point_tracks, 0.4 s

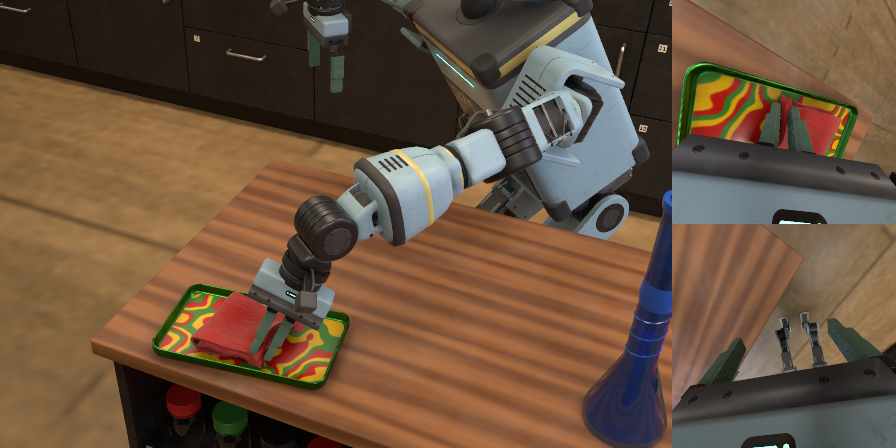R -20 -283 1600, -1 82 57, -35 -54 76, 110. L -105 180 1244, -44 84 33, -89 -45 -4, 12. Camera 891, 1 -82 -57
0: (324.4, 9.4, 1.531)
1: (336.5, 85.8, 1.550)
2: (312.6, 57.6, 1.650)
10: (297.8, 279.4, 1.204)
11: (253.1, 341.9, 1.243)
12: (272.7, 351.6, 1.244)

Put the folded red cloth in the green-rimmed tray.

0: (324.3, 9.5, 1.531)
1: (336.4, 85.8, 1.550)
2: (312.6, 57.7, 1.650)
10: (300.0, 279.0, 1.200)
11: (253.9, 340.0, 1.240)
12: (271.5, 349.2, 1.242)
